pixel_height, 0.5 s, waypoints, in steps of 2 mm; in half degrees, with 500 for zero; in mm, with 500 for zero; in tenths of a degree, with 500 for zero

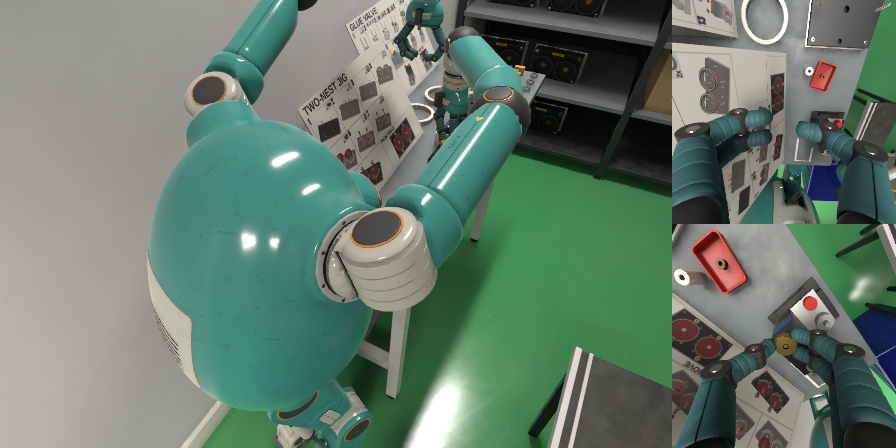R 244 634 925, -1 100 0, 34 1 -94, 16, tips 0 -17 144, 12 16 146, -12 16 147. L 192 508 1097, -1 100 -1, 85 0 -52, 23, tips 0 21 129, 12 -19 130, -12 -19 130. Base. Camera 1619, -3 70 71, 100 4 0

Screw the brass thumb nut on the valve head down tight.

R445136497502432500507t500496501i500504500m500504500 L419059555t500499500i500500500m500500500 B499500500
